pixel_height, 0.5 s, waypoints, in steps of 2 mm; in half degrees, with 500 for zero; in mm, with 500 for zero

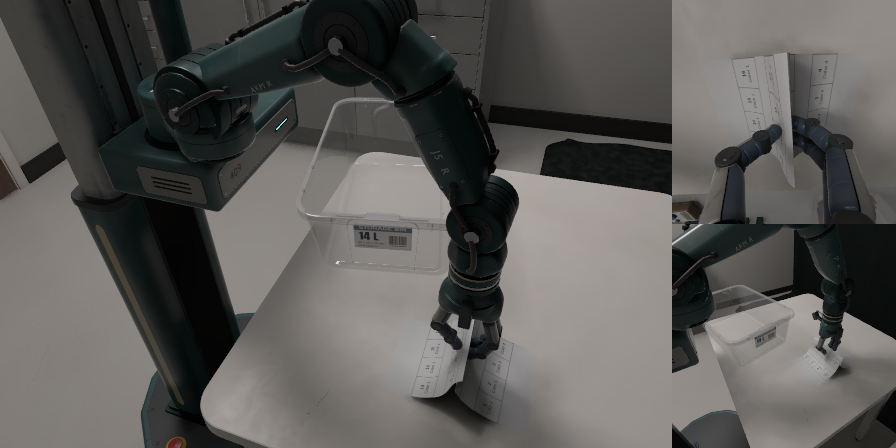R 137 568 426, 1 100 0, 93 -1 -37, 5, tips 0 -9 120, 10 10 121, -10 10 121. Camera 1366, -4 63 78, 100 7 0

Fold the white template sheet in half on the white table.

R450308431513500534495t500503500i500497500m500497500
